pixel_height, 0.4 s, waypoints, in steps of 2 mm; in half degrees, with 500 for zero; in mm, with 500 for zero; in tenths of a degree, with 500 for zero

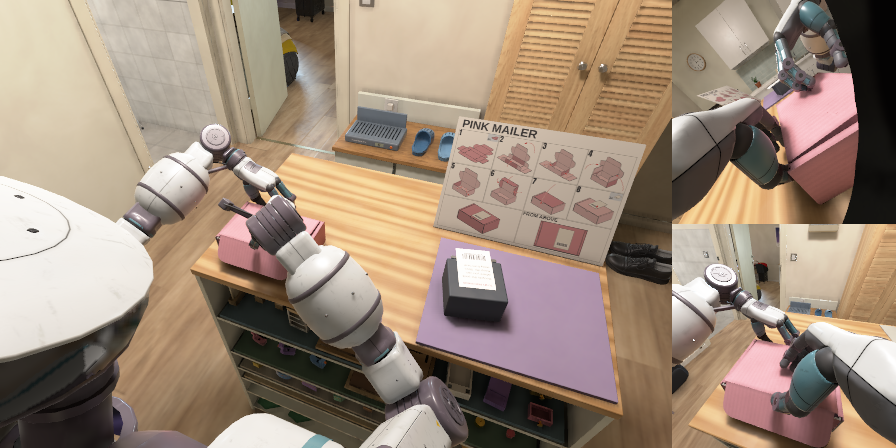R -192 652 669, -46 86 22, 38 -3 92, 49, tips 22 25 153, 30 92 154, 6 96 154. L -185 723 826, 31 94 -14, -85 34 41, 34, tips 21 -31 153, 30 -86 155, 6 -85 155. Base. Camera 1649, -2 68 73, 100 3 0

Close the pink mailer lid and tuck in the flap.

R260238494487500505507t499495501i500504500m500500500 L276212463500500500499t500500500i500500500 B500500500
